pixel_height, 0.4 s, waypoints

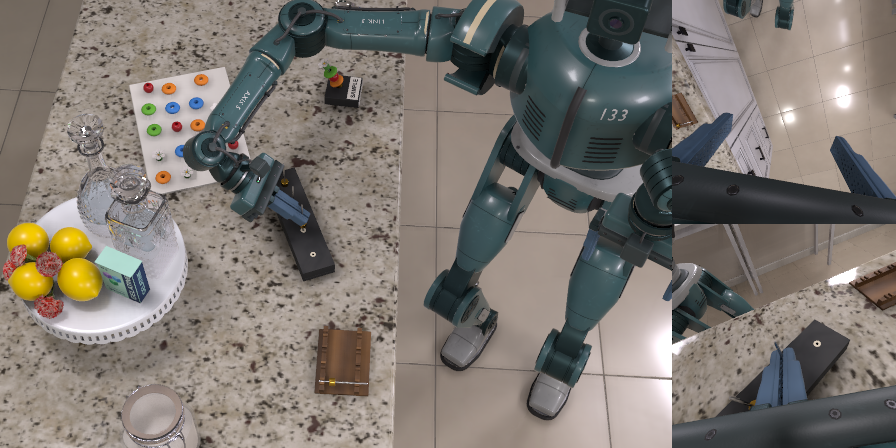R -58 1454 1011, 78 57 -25, -30 0 -95, 2. L 410 1173 726, 0 100 0, 84 0 -54, 110. Base. Camera 1526, 0 83 56, 100 0 0

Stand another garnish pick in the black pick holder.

R300218065500500500498 L628269353 B500500500
